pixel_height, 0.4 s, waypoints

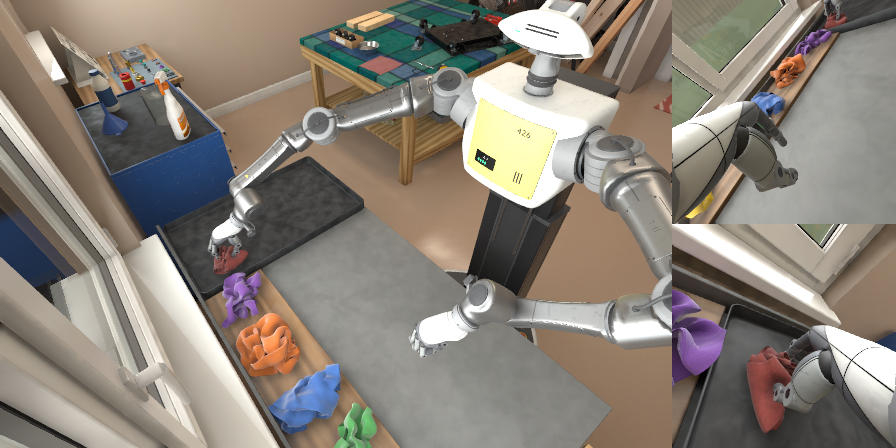R -446 1022 870, -6 100 -1, -98 -6 -19, 27, tips 16 35 131, 24 76 135, 7 80 135, -11 81 131. L 168 930 461, 1 100 0, 99 -1 11, 23, tips 14 -23 134, 17 -79 136, 7 -47 80, -11 -44 72. Base. Camera 1061, -5 72 70, 100 7 0

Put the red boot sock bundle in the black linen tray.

R229254040500500500493t499501501i500495500m500494499r500490500 L428345132500500500501t500500500i500500500m500500500r499500499 B500500500
